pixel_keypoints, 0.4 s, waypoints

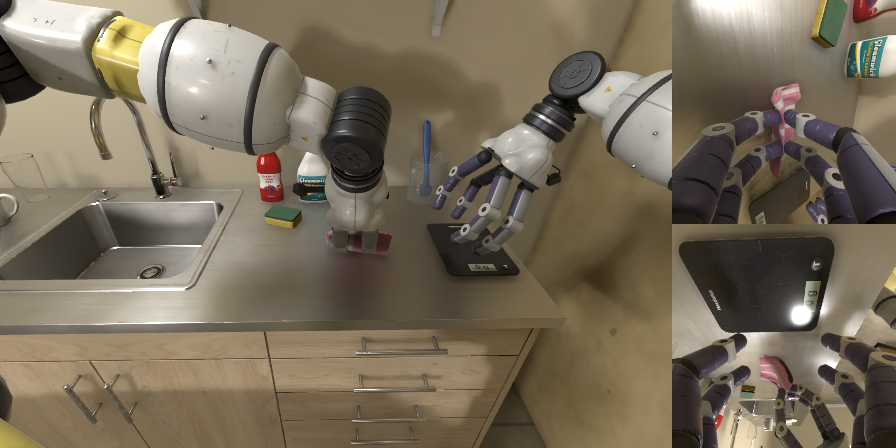R 285 -4 724, -48 74 47, 0 54 -84, 119, tips 30 -72 235, 29 73 235, -29 72 235, -29 -72 235. L 45 14 730, 5 41 91, 6 -91 41, 0, tips 30 10 234, 29 -15 234, -29 -13 234, -29 12 235. Camera 1406, 0 -84 -54

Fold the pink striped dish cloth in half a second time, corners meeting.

R658434500612475497631521505t500500500i500500501m500500500r500500500 L520523440519549448519562446t500478489i500532484m500532484r500466482
